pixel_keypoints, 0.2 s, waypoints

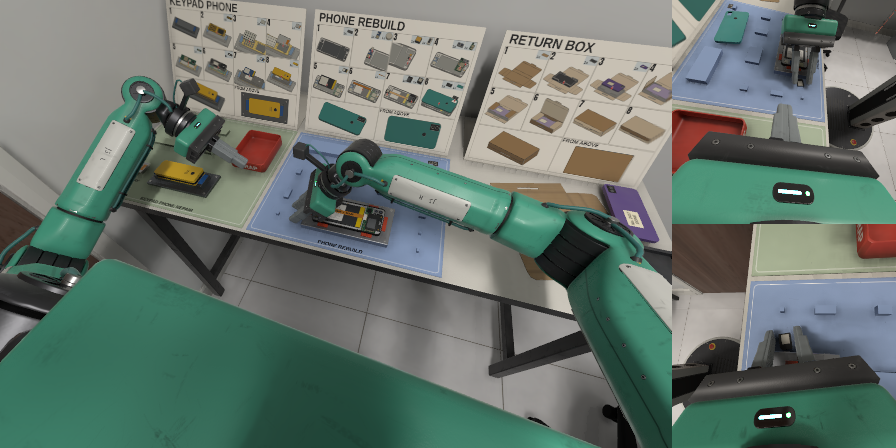R -91 -29 652, -64 40 66, 9 -81 58, 28. L -214 -140 634, 79 51 34, -27 79 -55, 0. Base. Camera 534, 0 -58 -81

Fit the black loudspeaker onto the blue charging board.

R491444505458491508461471501 L354356500402411497408401503 B500500500
